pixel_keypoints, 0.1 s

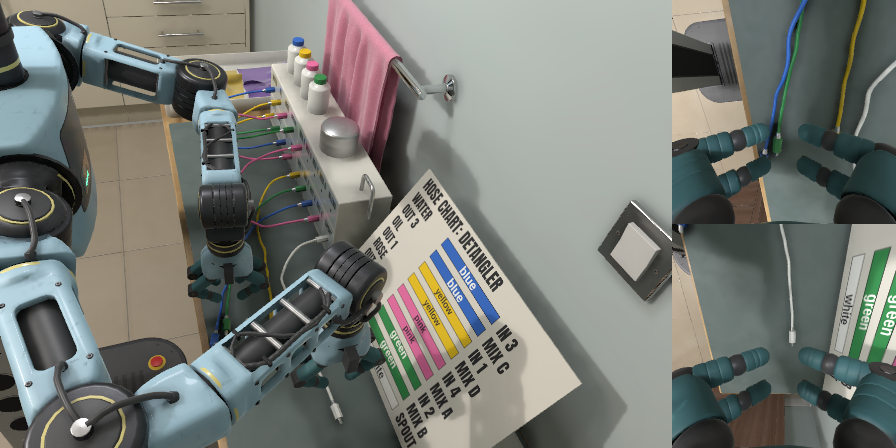R -7 220 752, -10 71 69, 94 -17 31, 24, tips 19 -20 109, 19 20 109, -19 20 109, -19 -20 109. L -192 125 917, -11 69 72, 97 -9 24, 23, tips 19 20 109, 19 -20 109, -19 -20 109, -19 20 109. Base. Camera 1590, 10 -71 -69

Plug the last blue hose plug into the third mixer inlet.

R503651500t500500500i500501499m500500500r500499499 L387547501404610500377612501t500500500i500500500m500500500r500500500 B500500500
